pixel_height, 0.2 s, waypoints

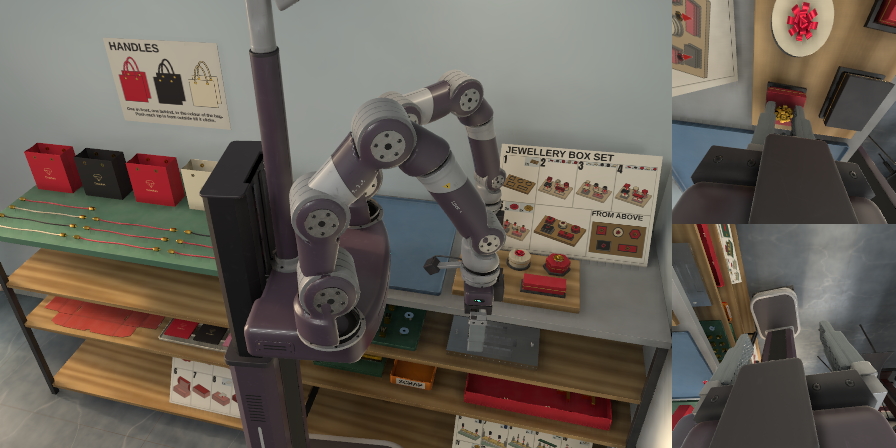R 220 871 893, 0 100 0, -15 0 -99, 94. L 347 1056 1394, 0 100 1, -31 1 -95, 25. Base. Camera 1122, -3 57 82, 100 6 0

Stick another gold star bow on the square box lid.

R473325251500500500500 L482245064500500500497 B500500500
